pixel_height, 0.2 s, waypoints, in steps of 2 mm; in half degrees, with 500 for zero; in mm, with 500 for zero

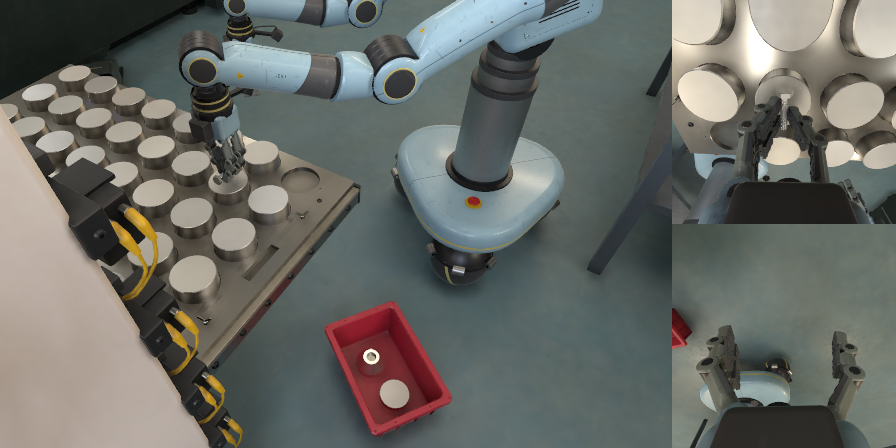R -245 709 1169, 0 100 0, -22 0 97, 104. L -211 600 681, 0 100 0, -86 0 51, 9. Camera 1204, 0 74 67, 100 1 0

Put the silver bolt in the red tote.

R249083247 L229165309498501503496
